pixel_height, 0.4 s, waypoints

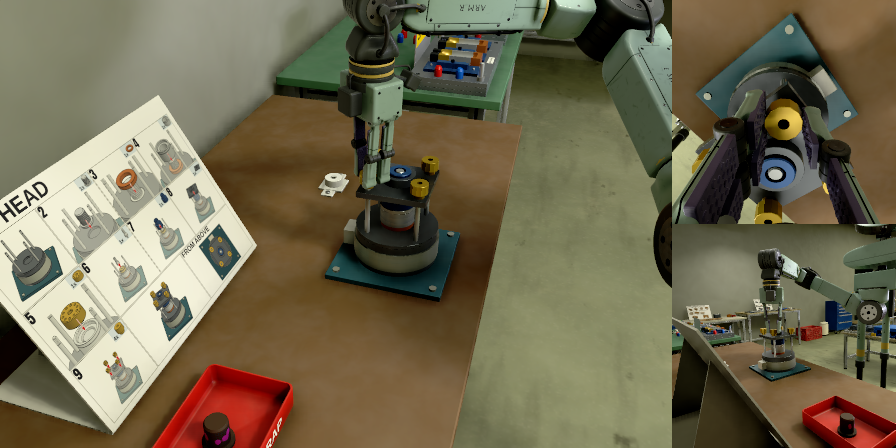R 46 458 851, -1 100 0, -56 0 83, 26. Base. Camera 643, 0 55 84, 100 1 0

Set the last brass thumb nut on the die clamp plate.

R368168185500468499510 B500500500
